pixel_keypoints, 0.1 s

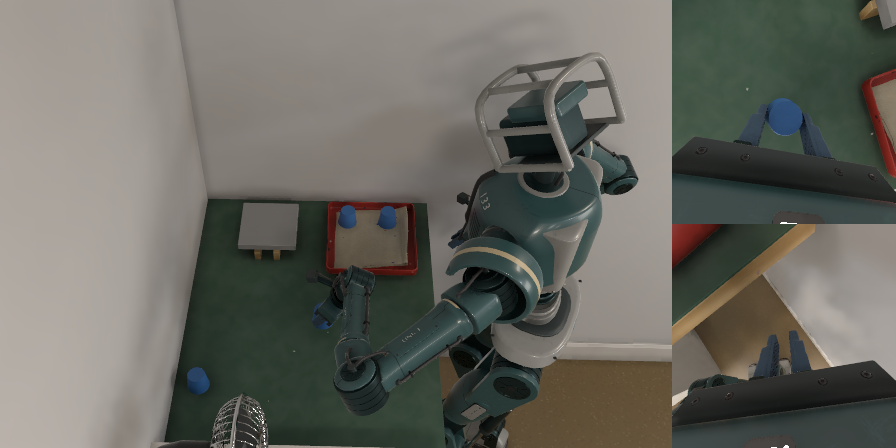R 333 48 2156, -46 41 79, 43 -67 60, 16. L -28 212 1815, -36 42 83, 56 -62 55, 45. Base. Camera 2421, 1 -66 -75

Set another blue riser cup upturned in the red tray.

R642498500 L508591511498605510482628513 B500500500
